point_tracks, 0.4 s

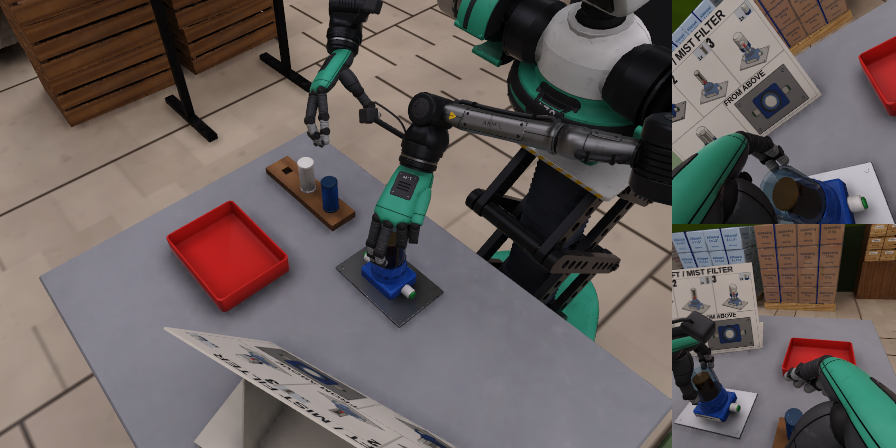R 25 -178 992, 41 89 20, -82 45 -36, 96, tips 15 -12 123, 21 106 124, 4 106 125, -13 107 122, -28 104 102. L 91 26 908, 5 67 74, 49 -66 57, 73, tips 15 -3 124, 24 -91 125, 7 -91 125, -10 -40 66, -21 -39 59. Base. Camera 809, -5 -67 -74
0: (321.5, 62.3, 0.967)
1: (373.8, 112.8, 1.012)
2: (322.3, 137.6, 0.971)
3: (0.015, -0.012, 0.123)
4: (0.021, 0.106, 0.124)
5: (0.004, 0.106, 0.125)
6: (-0.013, 0.107, 0.122)
7: (-0.028, 0.104, 0.102)
10: (391.7, 187.0, 0.819)
11: (401.5, 220.5, 0.934)
12: (377.0, 258.4, 0.882)
13: (0.015, -0.003, 0.124)
14: (0.024, -0.091, 0.125)
15: (0.007, -0.091, 0.125)
16: (-0.010, -0.040, 0.066)
17: (-0.021, -0.039, 0.059)
base: (0.000, 0.000, 0.000)

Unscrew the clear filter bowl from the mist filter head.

0: (321.4, 62.6, 0.968)
1: (373.7, 113.1, 1.013)
2: (322.1, 137.9, 0.971)
10: (391.5, 187.6, 0.820)
11: (415.9, 232.6, 0.916)
12: (362.7, 246.1, 0.902)
14: (0.024, -0.092, 0.126)
15: (0.006, -0.091, 0.126)
16: (-0.010, -0.041, 0.066)
